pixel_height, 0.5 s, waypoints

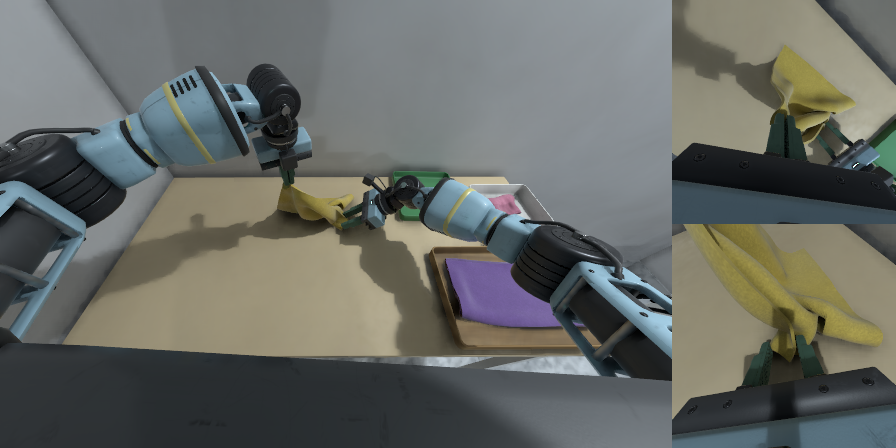R 33 531 439, -76 64 10, 14 0 99, 34. L -118 364 430, -7 98 16, 90 0 43, 2. Base. Head 3 52. Camera 562, 0 78 62, 100 0 0

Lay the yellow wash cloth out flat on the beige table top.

R346218031500500500490 L287178198500500500501 B500500500
